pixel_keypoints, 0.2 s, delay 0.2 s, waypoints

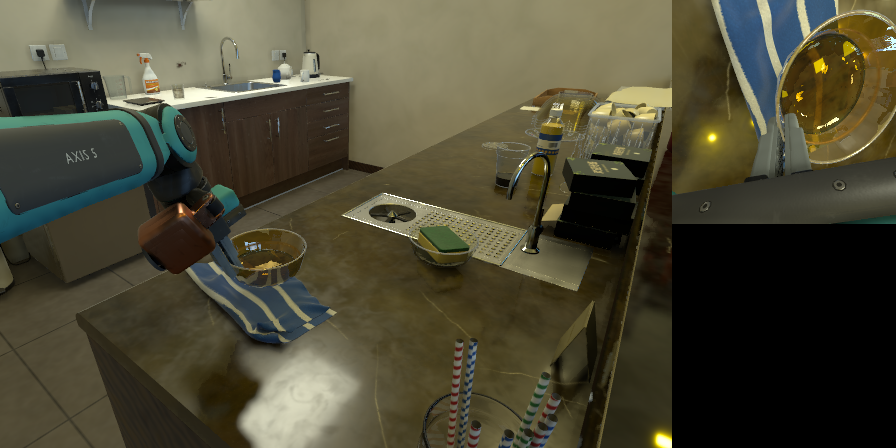R -165 68 642, 30 76 57, 68 -59 43, 4. Camera 424, 0 -90 -44

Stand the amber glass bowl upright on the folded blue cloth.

R350498525383587525392576521
